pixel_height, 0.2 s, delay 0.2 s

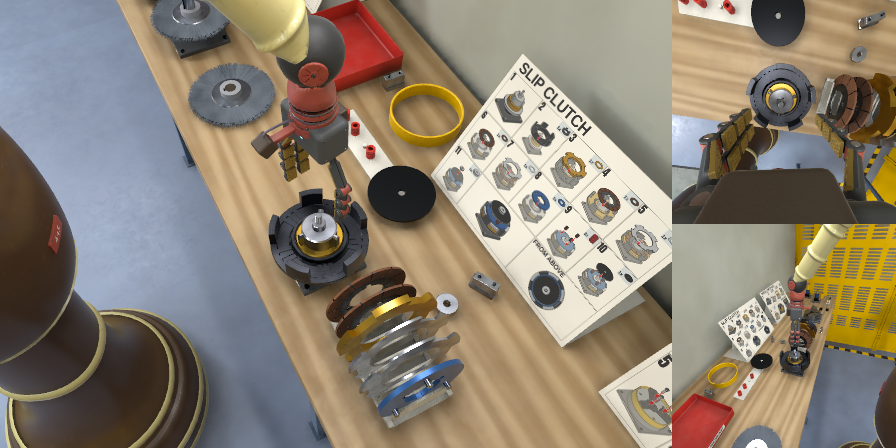R -32 742 535, 0 100 0, 63 0 -78, 100. Base. Camera 962, 0 84 54, 100 0 0

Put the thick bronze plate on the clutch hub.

R321193224500502500484 B500500500
